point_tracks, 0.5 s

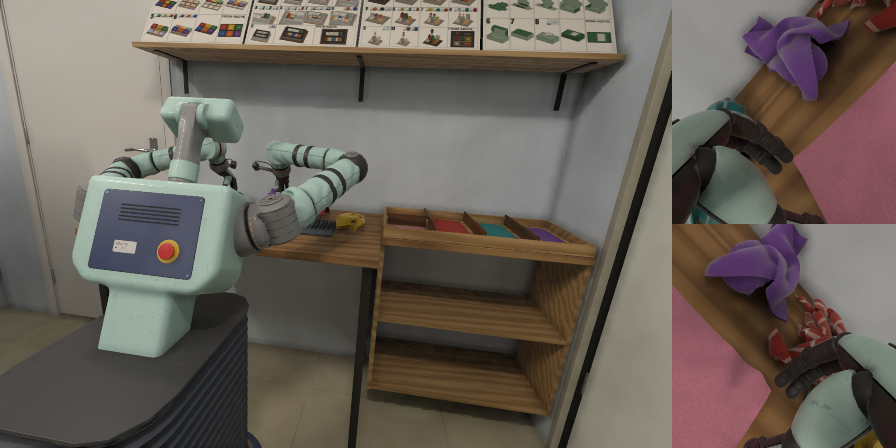R -203 -87 1230, -7 98 20, 15 -19 97, 46, tips 12 10 104, 18 68 105, 3 69 105. L -406 -106 1256, -7 98 20, -15 19 -97, 47, tips 13 -10 104, 18 -69 105, 3 -69 105. Base. Camera 1158, 6 -96 -27
0: (281.6, 167.1, 1.205)
1: (277.8, 200.8, 1.198)
2: (283.3, 198.7, 1.261)
3: (0.012, 0.010, 0.104)
4: (0.018, 0.068, 0.105)
5: (0.003, 0.069, 0.105)
10: (228.4, 163.1, 1.232)
11: (224.2, 196.1, 1.223)
12: (232.3, 194.2, 1.288)
13: (0.013, -0.010, 0.104)
14: (0.018, -0.069, 0.105)
15: (0.003, -0.069, 0.105)
base: (0.000, 0.000, 0.000)

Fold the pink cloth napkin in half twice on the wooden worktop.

0: (269.1, 172.4, 1.111)
1: (264.9, 209.2, 1.107)
2: (271.9, 205.5, 1.173)
3: (0.012, 0.008, 0.104)
4: (0.018, 0.070, 0.105)
5: (0.003, 0.070, 0.105)
10: (218.1, 168.7, 1.135)
11: (213.9, 204.8, 1.129)
12: (223.6, 201.4, 1.197)
13: (0.013, -0.008, 0.104)
14: (0.018, -0.070, 0.105)
15: (0.003, -0.071, 0.105)
